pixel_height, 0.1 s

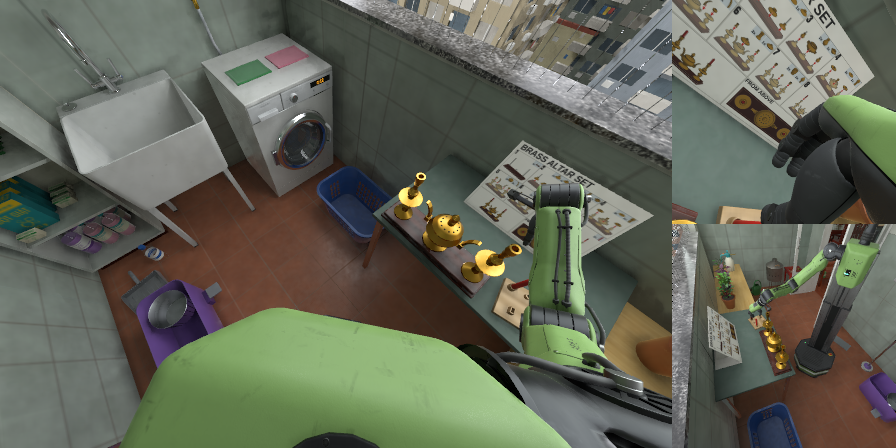R 580 601 278, 7 94 -32, 88 10 47, 35, tips 15 22 124, 24 71 125, 6 72 125, -10 40 66. Base. Camera 888, 0 88 48, 100 0 0

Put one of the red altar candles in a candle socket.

R542246278503518497499t500500499i499500500m500500501r500500501
